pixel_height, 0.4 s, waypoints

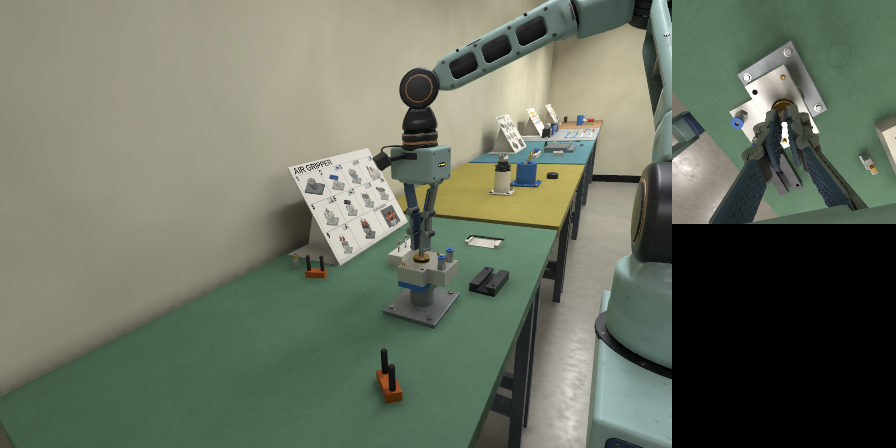R 147 255 669, 0 100 0, -62 0 78, 9. Base. Camera 400, -2 30 95, 100 8 0

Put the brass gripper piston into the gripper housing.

R420245132501500500492 B500500500
